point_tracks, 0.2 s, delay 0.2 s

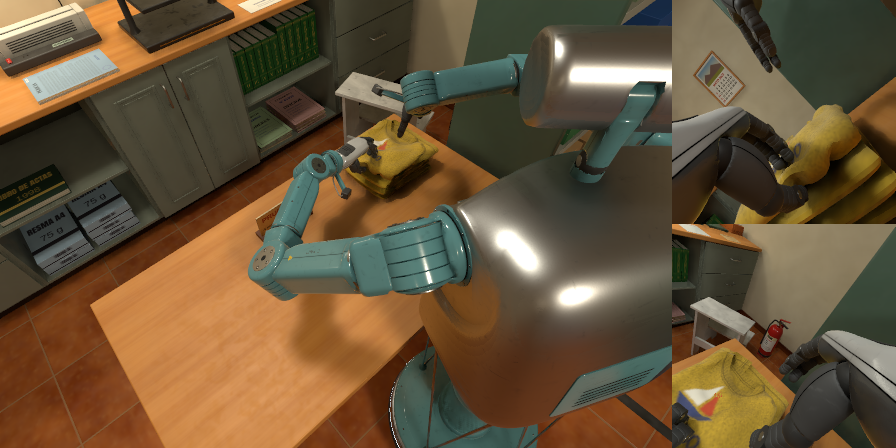R 184 -256 1021, -14 44 89, 56 -71 43, 70, tips 15 4 124, 21 89 126, 4 90 125. L 87 -172 1119, 41 16 90, -52 85 8, 31, tips 15 -24 124, 21 -70 125, 4 -70 125. Base. Camera 880, -5 -60 -80
0: (424.1, 86.0, 0.914)
1: (399.5, 132.2, 1.002)
2: (416.7, 110.7, 1.041)
3: (0.015, 0.004, 0.124)
4: (0.021, 0.089, 0.126)
5: (0.004, 0.090, 0.125)
10: (350.2, 145.8, 1.012)
11: (361.7, 168.3, 1.121)
12: (371.4, 152.4, 1.117)
13: (0.015, -0.024, 0.124)
14: (0.021, -0.070, 0.125)
15: (0.004, -0.070, 0.125)
base: (0.000, 0.000, 0.000)

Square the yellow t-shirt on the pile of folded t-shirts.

0: (424.1, 86.0, 0.914)
1: (399.4, 132.2, 1.001)
2: (416.7, 110.6, 1.041)
3: (0.014, 0.005, 0.124)
4: (0.021, 0.088, 0.126)
5: (0.004, 0.089, 0.125)
10: (350.3, 145.7, 1.009)
11: (361.9, 168.3, 1.119)
12: (371.5, 152.4, 1.115)
14: (0.021, -0.069, 0.126)
15: (0.004, -0.069, 0.125)
